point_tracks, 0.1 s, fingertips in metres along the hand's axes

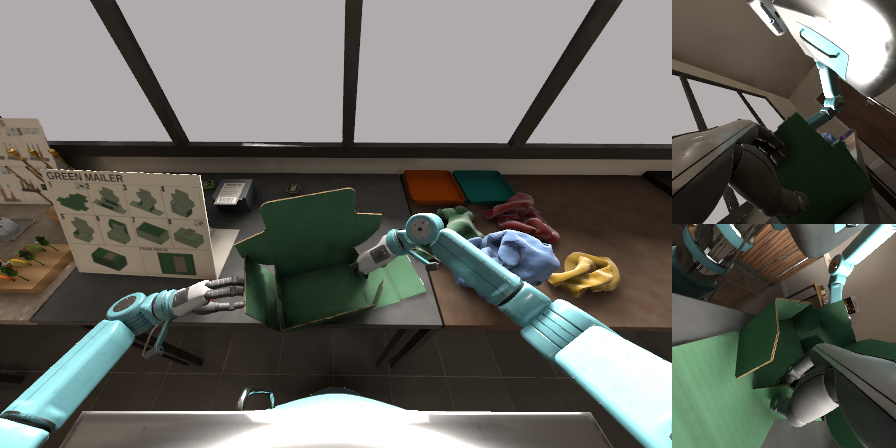R 76 126 640, -17 35 92, -89 34 -30, 0, tips 15 38 123, 22 49 124, 4 52 122. L -217 173 523, 82 19 55, -52 66 54, 54, tips 15 -12 124, 21 -81 125, 4 -81 125. Base. Head 0 49. Camera 1453, 0 -66 -75
0: (376.0, 258.5, 0.529)
1: (364.6, 265.7, 0.643)
2: (358.6, 268.5, 0.637)
3 thumb: (0.015, 0.038, 0.123)
4 index: (0.022, 0.049, 0.124)
5 middle: (0.004, 0.052, 0.122)
10: (180.9, 296.5, 0.457)
11: (237.7, 304.6, 0.543)
12: (246.9, 289.2, 0.503)
13 thumb: (0.015, -0.012, 0.124)
14 index: (0.021, -0.081, 0.125)
15 middle: (0.004, -0.081, 0.125)
base: (0.000, 0.000, 0.000)
head: (0.002, 0.850)

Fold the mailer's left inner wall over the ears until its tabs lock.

0: (375.6, 259.6, 0.535)
1: (364.5, 266.9, 0.648)
2: (358.5, 269.7, 0.642)
3 thumb: (0.018, 0.060, 0.113)
4 index: (0.019, 0.033, 0.115)
5 middle: (0.004, 0.049, 0.121)
10: (183.2, 295.3, 0.458)
11: (239.6, 303.5, 0.543)
12: (249.0, 288.0, 0.503)
head: (0.004, 0.849)
